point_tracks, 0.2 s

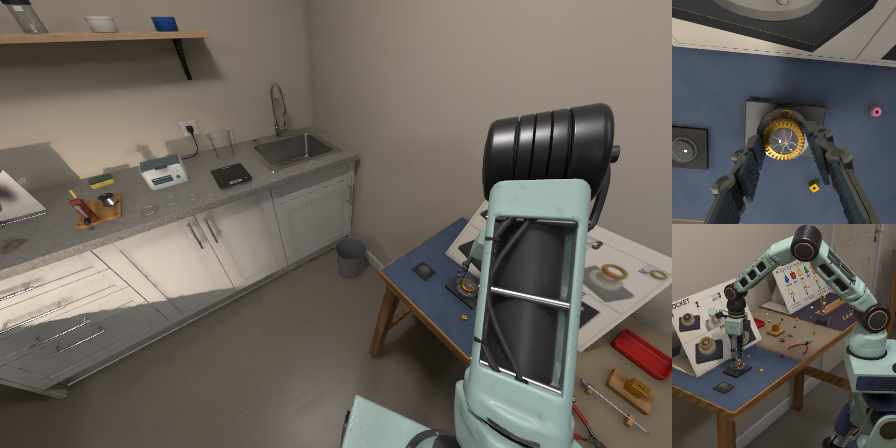R 422 182 700, 0 74 67, 82 38 -42, 48. Base. Camera 666, 0 -74 -67
0: (487.8, 256.7, 0.619)
1: (458.7, 276.1, 0.714)
2: (482.1, 286.8, 0.685)
base: (0.000, 0.000, 0.000)

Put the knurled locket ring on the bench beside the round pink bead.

0: (487.7, 256.8, 0.619)
1: (460.7, 277.0, 0.712)
2: (479.9, 285.8, 0.688)
